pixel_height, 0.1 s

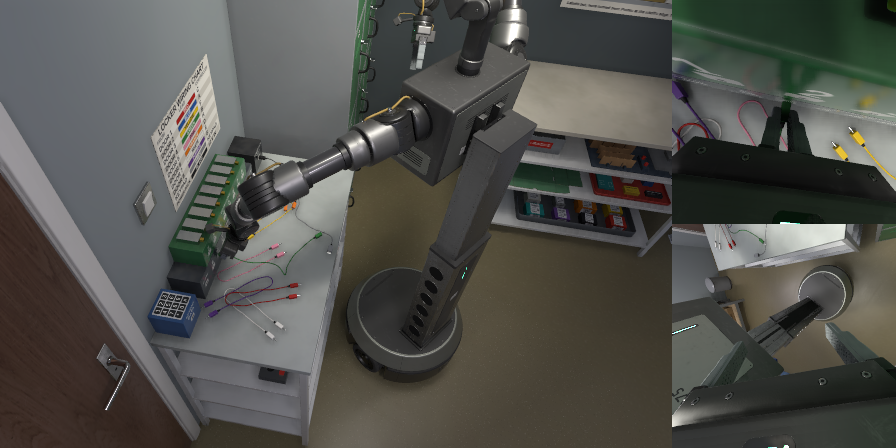R 310 869 1415, -8 83 -55, 3 55 83, 110. L -315 1289 914, -42 91 8, 17 -1 98, 11. Base. Camera 1348, 3 77 63, 100 -5 0

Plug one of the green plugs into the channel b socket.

R415065480 L224253058499500499513 B500500500
